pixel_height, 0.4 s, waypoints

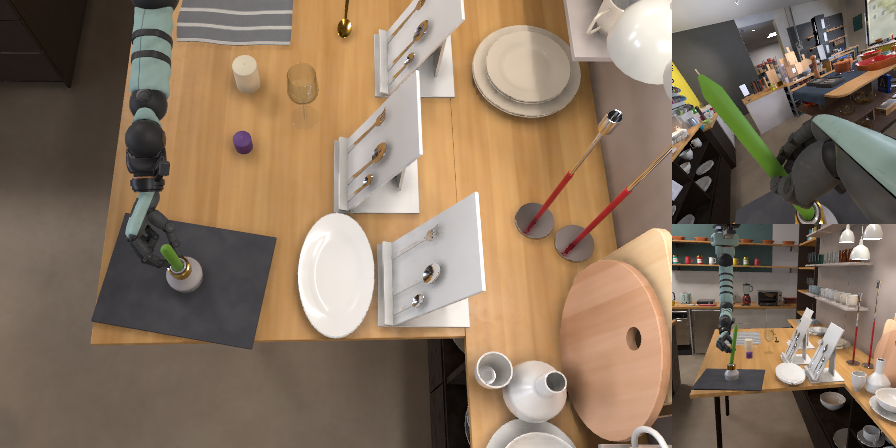R -332 1207 403, 57 56 -60, -71 -4 -71, 12, tips 16 31 124, 22 60 125, 5 58 125, -12 43 56, -28 40 51. Base. Camera 1387, 0 93 37, 100 0 0

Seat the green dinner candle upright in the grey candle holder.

R167254175492500492488t503530487i499484493m500486493r500499500l500500500 B500500500
